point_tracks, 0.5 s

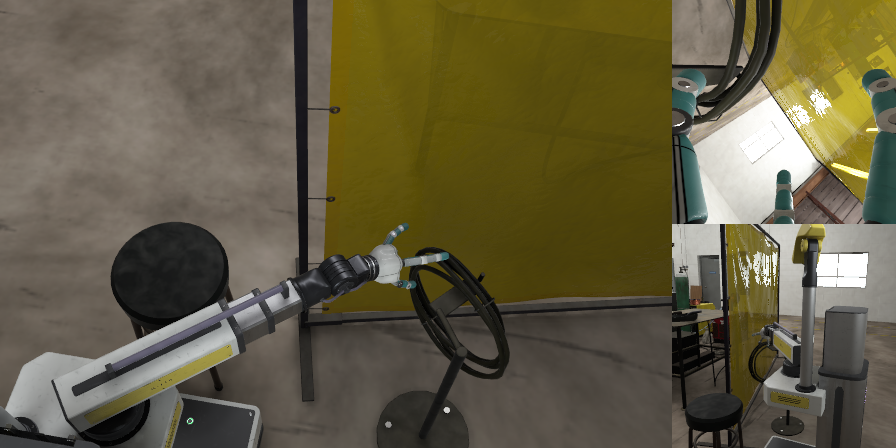R 199 77 1771, 79 -15 59, 18 -87 -46, 142, tips 0 -82 147, 71 41 147, -71 41 147. Camera 2379, 3 -53 -85
0: (380.1, 264.1, 1.700)
1: (410.4, 283.2, 1.808)
2: (425.9, 225.7, 1.734)
3: (0.000, -0.082, 0.147)
4: (0.071, 0.041, 0.147)
5: (-0.071, 0.041, 0.147)

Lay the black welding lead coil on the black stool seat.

0: (378.0, 275.0, 1.746)
1: (408.4, 292.4, 1.853)
2: (422.7, 237.0, 1.777)
